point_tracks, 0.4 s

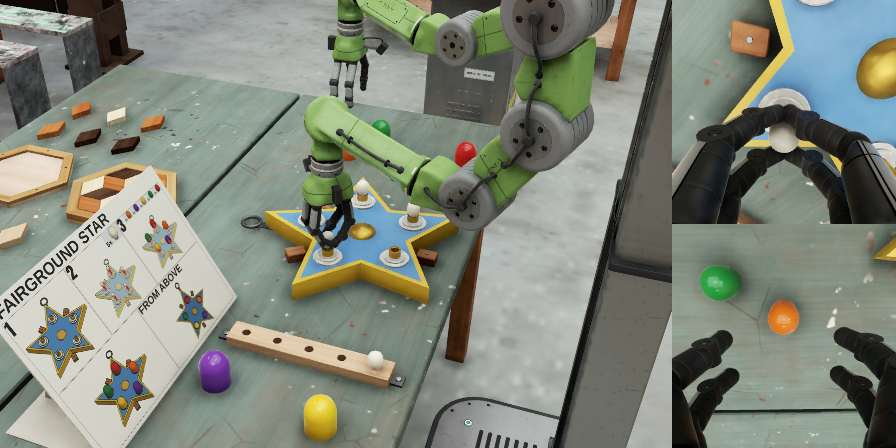R 33 -315 1802, 0 82 57, -34 53 -78, 82, tips 18 -49 147, 18 49 147, -18 49 147, -18 -49 147. L -16 25 1461, 0 83 56, 90 -24 36, 0, tips 19 4 147, 18 -6 147, -18 -4 146, -18 6 146. Base. Camera 941, 0 -82 -57
0: (349.2, 43.5, 1.734)
1: (355.4, 83.3, 1.841)
2: (341.6, 100.2, 1.763)
3: (0.018, -0.049, 0.147)
4: (0.018, 0.049, 0.147)
5: (-0.018, 0.049, 0.147)
6: (-0.018, -0.049, 0.147)
10: (326.3, 182.9, 1.393)
11: (331.3, 234.7, 1.464)
12: (322.0, 237.2, 1.457)
13: (0.019, 0.004, 0.147)
14: (0.018, -0.006, 0.147)
15: (-0.018, -0.004, 0.146)
16: (-0.018, 0.006, 0.146)
base: (0.000, 0.000, 0.000)

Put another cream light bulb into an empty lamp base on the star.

0: (349.3, 43.5, 1.734)
1: (355.4, 83.3, 1.842)
2: (341.6, 100.2, 1.763)
10: (326.6, 182.7, 1.393)
11: (336.5, 233.1, 1.468)
12: (317.2, 238.5, 1.453)
13: (0.018, 0.020, 0.147)
14: (0.018, -0.020, 0.147)
15: (-0.018, -0.020, 0.147)
16: (-0.018, 0.020, 0.147)
